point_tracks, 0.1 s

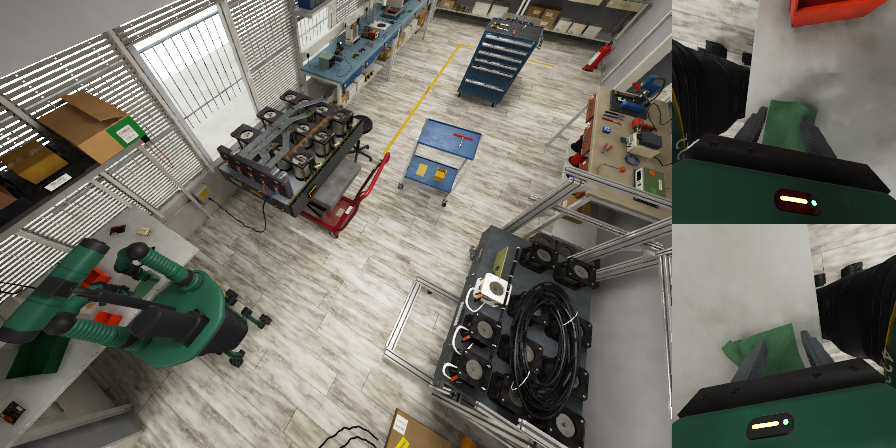R -1276 380 1571, 2 48 88, 85 45 -27, 57. L -1355 489 1513, 3 48 88, -85 -45 27, 57. Base. Camera 2426, -2 -48 -88
0: (139.6, 272.3, 1.466)
1: (149.6, 274.4, 1.582)
2: (156.6, 280.1, 1.561)
10: (118.9, 291.7, 1.407)
11: (131.0, 292.4, 1.523)
12: (137.9, 298.5, 1.502)
base: (0.000, 0.000, 0.000)

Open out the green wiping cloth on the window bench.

0: (141.5, 273.1, 1.480)
1: (151.2, 275.0, 1.596)
2: (158.2, 280.7, 1.575)
10: (121.2, 292.3, 1.421)
11: (133.0, 292.8, 1.536)
12: (139.9, 298.9, 1.516)
